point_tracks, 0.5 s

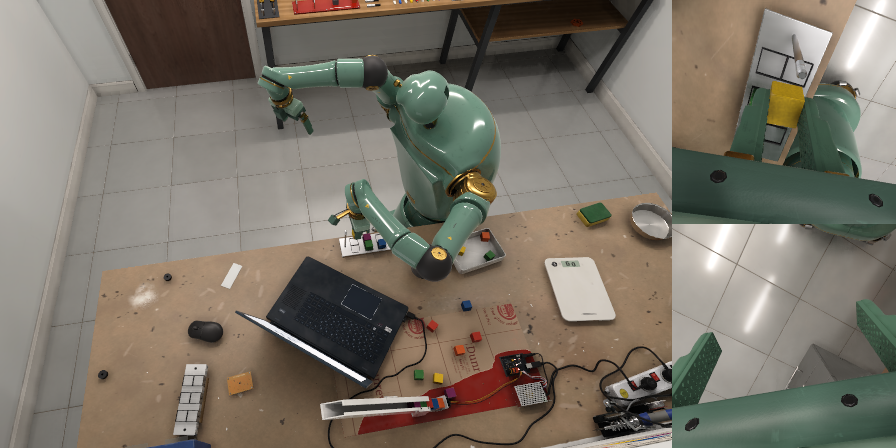R -132 -340 1405, 25 40 88, 76 48 -43, 110. L 68 27 1367, 0 53 85, -24 -82 52, 24. Base. Camera 2036, 0 -53 -85
0: (283.1, 99.2, 1.300)
1: (282.4, 115.7, 1.434)
2: (310.1, 130.0, 1.377)
10: (357.1, 210.7, 1.265)
11: (353.8, 225.6, 1.378)
12: (357.4, 236.6, 1.355)
base: (0.000, 0.000, 0.000)

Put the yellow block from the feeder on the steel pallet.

0: (283.2, 99.2, 1.299)
1: (282.5, 115.6, 1.433)
2: (310.2, 130.0, 1.377)
10: (355.0, 216.6, 1.317)
11: (352.9, 233.1, 1.424)
12: (354.0, 238.0, 1.414)
